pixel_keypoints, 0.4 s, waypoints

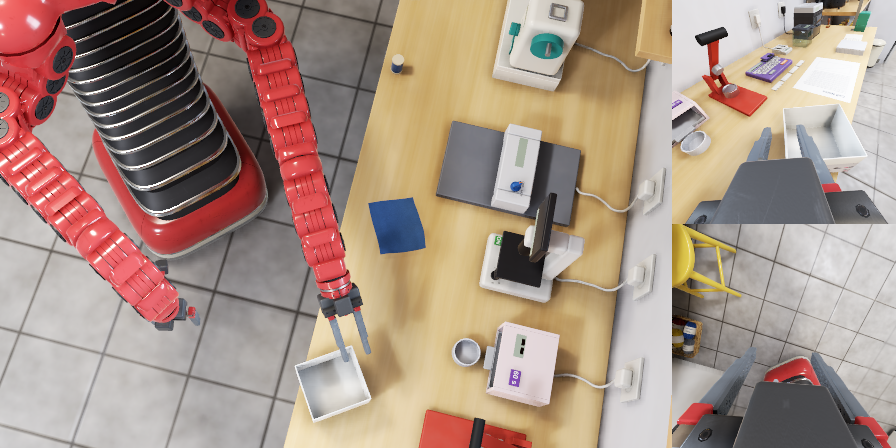R -350 211 1624, -2 32 95, -100 -2 -2, 80. L 40 261 1516, 28 92 26, -94 32 -13, 36. Camera 1657, 2 -32 -95

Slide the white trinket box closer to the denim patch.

R330625501 L502612504508695504530683503
